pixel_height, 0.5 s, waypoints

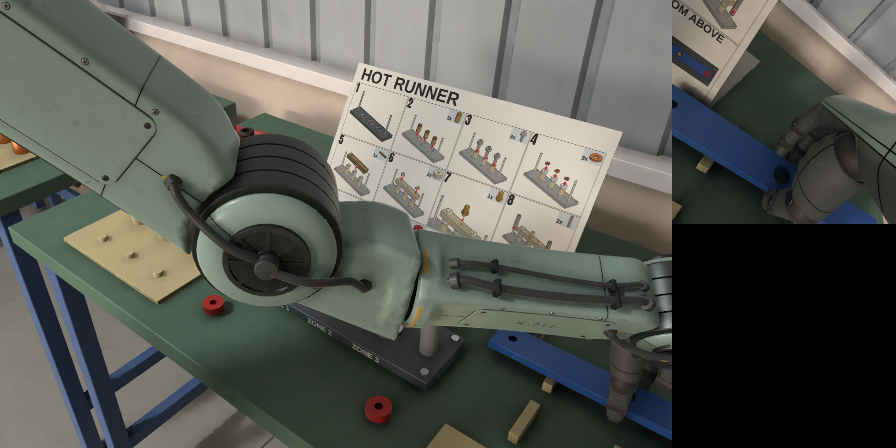R 342 570 485, 0 100 0, 66 0 75, 37, tips 19 26 148, 31 82 150, 9 82 149, -13 49 72. Base. Camera 597, 0 56 83, 100 1 0

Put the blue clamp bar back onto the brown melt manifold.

R631378050500499500486t505548481i497474491m498475489r500502496 B500500500
